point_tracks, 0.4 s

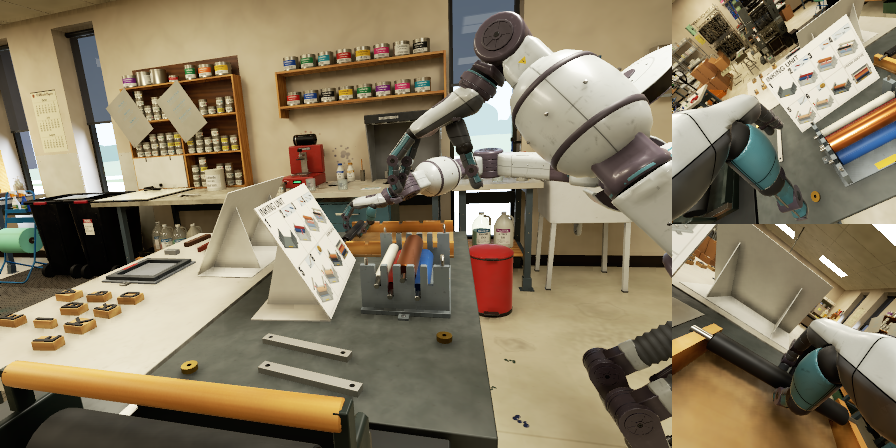R 68 23 1484, -32 89 31, -91 -38 16, 25, tips 21 34 153, 29 80 154, 5 80 155. L 191 -81 752, 8 97 22, 96 -1 -28, 119, tips 21 14 152, 30 -130 154, 6 -130 154. Base. Camera 401, -8 -97 -22
0: (364.1, 200.0, 1.447)
1: (358.6, 231.4, 1.481)
2: (347.6, 226.8, 1.488)
3: (0.021, 0.034, 0.153)
4: (0.029, 0.080, 0.154)
5: (0.005, 0.080, 0.155)
10: (433.9, 115.6, 0.726)
11: (473.9, 179.1, 0.733)
12: (398.6, 182.2, 0.772)
13: (0.021, 0.014, 0.152)
14: (0.030, -0.130, 0.154)
15: (0.006, -0.130, 0.154)
base: (0.000, 0.000, 0.000)

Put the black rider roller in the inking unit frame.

0: (366.3, 186.6, 1.415)
1: (358.4, 218.1, 1.450)
2: (350.9, 214.9, 1.455)
3: (0.024, 0.065, 0.142)
4: (0.029, 0.060, 0.148)
5: (0.006, 0.068, 0.150)
10: (434.1, 115.6, 0.726)
11: (474.2, 179.0, 0.733)
12: (398.8, 182.2, 0.772)
